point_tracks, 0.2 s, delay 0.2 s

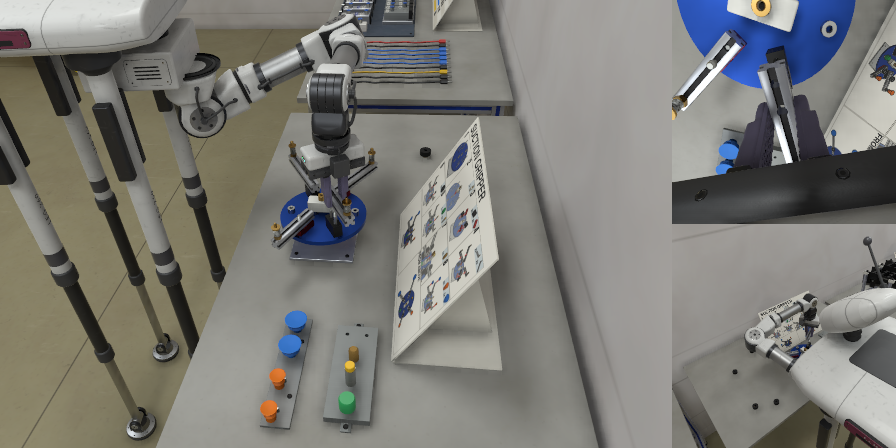R -1 -51 1079, 5 77 64, 92 -28 27, 20. Base. Camera 820, -5 -77 -63
0: (331.1, 144.6, 1.003)
1: (325.0, 200.0, 1.074)
2: (343.6, 194.6, 1.084)
base: (0.000, 0.000, 0.000)

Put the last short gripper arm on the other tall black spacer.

0: (331.4, 150.5, 1.011)
1: (329.9, 203.8, 1.085)
2: (339.5, 201.0, 1.090)
